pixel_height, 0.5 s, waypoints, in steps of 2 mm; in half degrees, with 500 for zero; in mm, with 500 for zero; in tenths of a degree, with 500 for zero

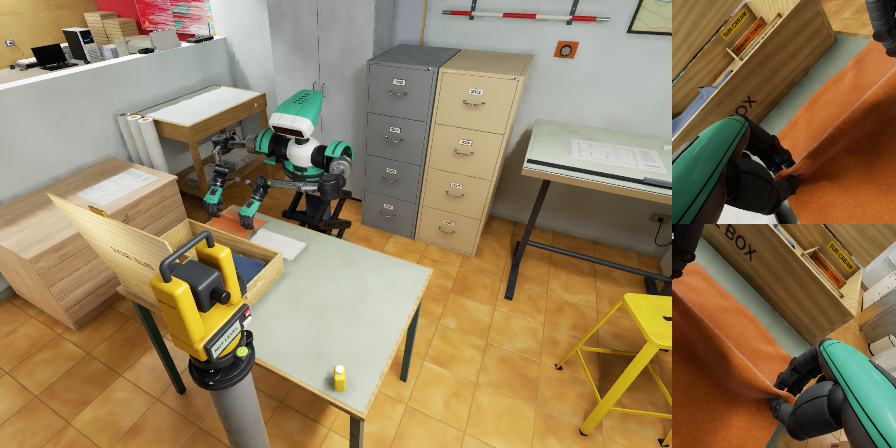R -599 1025 1500, -2 100 -3, -31 -4 -95, 1, tips 17 40 122, 22 56 125, 4 55 124, -13 51 122, -28 53 109. L -429 1024 1402, -2 100 -3, 67 4 75, 1, tips 16 -39 123, 22 -55 126, 4 -54 126, -13 -48 122, -27 -50 109. Base. Camera 1862, -1 59 81, 100 1 0

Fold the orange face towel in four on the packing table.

R216208434499499500499t501513495i499490496m500496498r500500500l500499500 L247219434498499500499t501483494i498514495m500507497r500501499l500501500 B500500500
